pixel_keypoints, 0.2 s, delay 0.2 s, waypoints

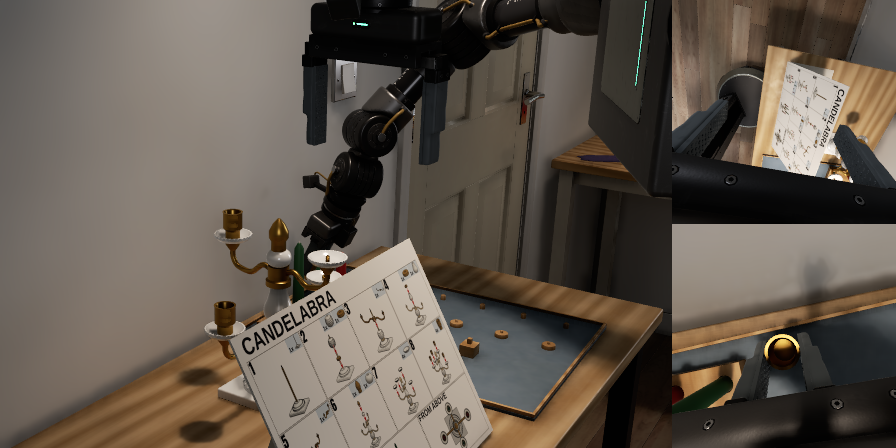R -47 76 1814, -40 78 48, 51 -25 82, 29. L 32 -77 891, -3 95 30, -83 -19 52, 110. Camera 1507, 3 -95 -31

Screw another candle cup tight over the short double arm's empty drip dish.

R516429463483515461490507458 L540174499
